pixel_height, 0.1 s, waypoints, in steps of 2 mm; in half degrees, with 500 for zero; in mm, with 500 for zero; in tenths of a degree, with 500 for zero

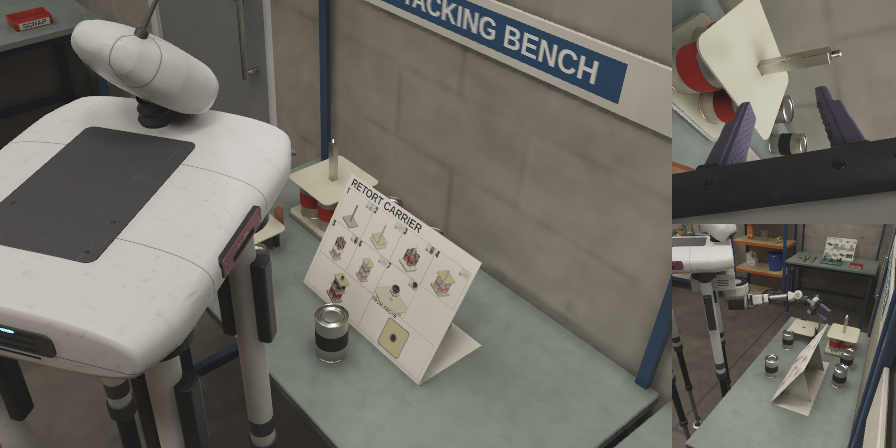R -128 1029 1634, 87 31 39, 30 -95 9, 59. Base. Camera 2040, 0 60 80, 100 0 0

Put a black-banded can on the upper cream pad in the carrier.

R277162524496520540537 B500500500
